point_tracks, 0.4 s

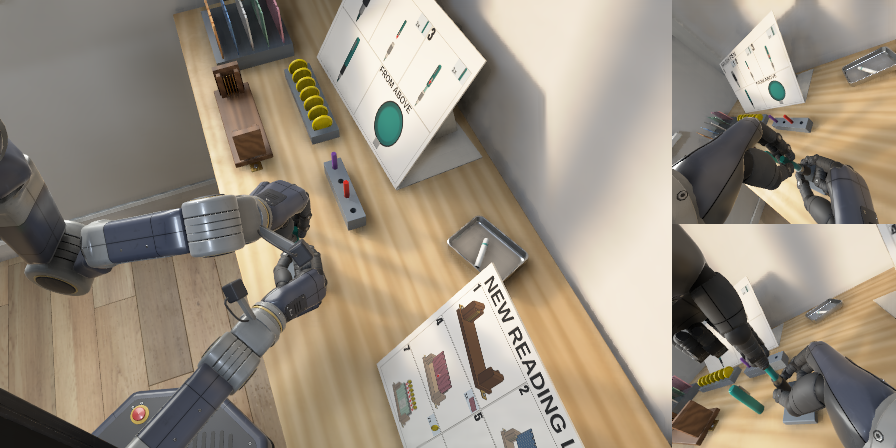R -64 45 946, -11 -60 80, 99 -15 3, 2, tips 15 35 124, 16 58 125, 6 45 62, -10 43 56, -22 42 51. L -66 14 887, 7 47 88, -46 80 -38, 0, tips 14 -37 124, 24 -52 125, 6 -54 125, -10 -42 56, -22 -42 51. Base. Camera 1666, -6 -54 -84
0: (302.3, 299.2, 0.851)
1: (291.1, 250.5, 0.946)
2: (304.0, 248.5, 0.947)
3: (0.015, 0.035, 0.124)
4: (0.016, 0.058, 0.125)
5: (0.006, 0.045, 0.062)
6: (-0.010, 0.043, 0.056)
7: (-0.022, 0.042, 0.051)
10: (282.1, 192.8, 0.782)
11: (290.8, 236.6, 0.883)
12: (297.1, 226.4, 0.891)
13: (0.014, -0.037, 0.124)
14: (0.024, -0.052, 0.125)
15: (0.006, -0.054, 0.125)
16: (-0.010, -0.042, 0.056)
17: (-0.022, -0.042, 0.051)
base: (0.000, 0.000, 0.000)

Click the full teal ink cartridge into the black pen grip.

0: (302.7, 300.5, 0.850)
1: (292.3, 251.5, 0.945)
2: (303.9, 249.8, 0.945)
3: (0.017, 0.065, 0.110)
4: (0.022, 0.029, 0.110)
6: (-0.010, 0.043, 0.055)
10: (281.5, 190.3, 0.775)
11: (290.3, 234.7, 0.876)
12: (296.5, 224.6, 0.884)
13: (0.015, -0.045, 0.122)
14: (0.023, -0.049, 0.124)
15: (0.006, -0.049, 0.123)
16: (-0.010, -0.043, 0.056)
17: (-0.021, -0.041, 0.052)
